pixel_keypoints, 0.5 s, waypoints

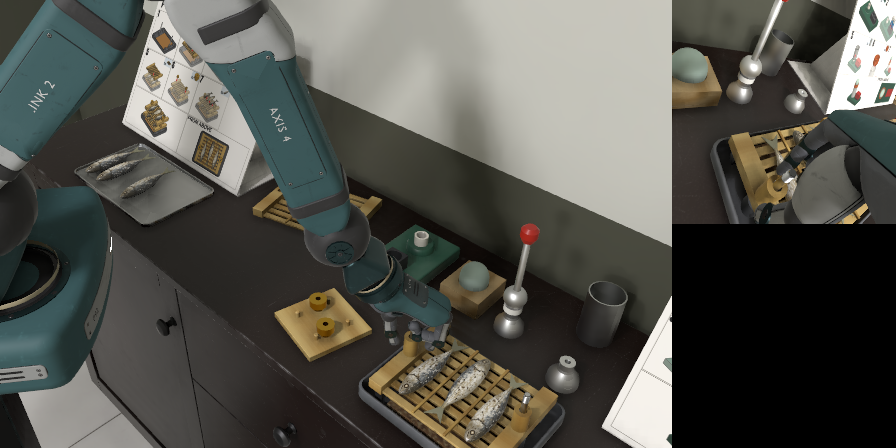R 106 158 918, -5 68 73, 99 15 -8, 19, tips 15 23 125, 15 71 125, 6 43 74. Base. Camera 1597, 1 -80 -60

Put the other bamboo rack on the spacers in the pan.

R587526471557612473590619474t500500500i500499500m499500500 B500500500
